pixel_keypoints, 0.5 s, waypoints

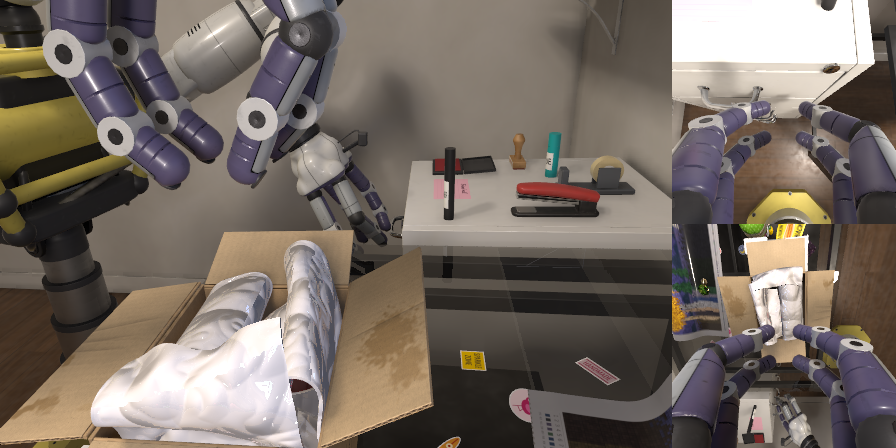R -79 -59 337, 8 91 40, -98 0 19, 28, tips 30 -27 235, 29 27 234, -29 27 234, -29 -27 235. L 70 23 1008, 56 79 25, -19 41 -89, 46, tips 29 36 234, 29 -35 235, -29 -35 234, -29 34 234. Camera 1125, -7 -91 -40

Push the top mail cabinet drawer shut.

R354112500423372498353376501t500500500i500501500m500501500r500500500 L475393479493483481501461496t500508501i500492500m500492500r500510500
